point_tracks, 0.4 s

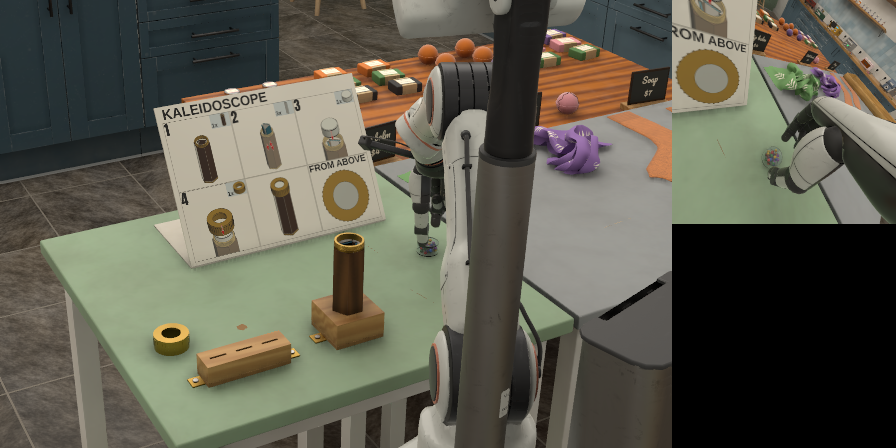R 177 5 2116, -2 89 46, 38 -42 82, 36, tips 21 27 177, 22 106 178, 9 62 106, -14 57 94, -31 56 84. Camera 1043, 2 -88 -47
0: (432.6, 168.2, 2.060)
1: (424.0, 232.2, 2.093)
2: (433.2, 219.6, 2.139)
3: (0.021, 0.027, 0.177)
4: (0.022, 0.106, 0.178)
5: (0.009, 0.062, 0.106)
6: (-0.014, 0.057, 0.094)
7: (-0.031, 0.056, 0.084)

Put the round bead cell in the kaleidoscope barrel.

0: (432.0, 171.5, 2.063)
1: (423.4, 235.4, 2.095)
2: (432.7, 222.7, 2.142)
4: (0.021, 0.106, 0.178)
5: (0.009, 0.062, 0.105)
7: (-0.030, 0.056, 0.084)
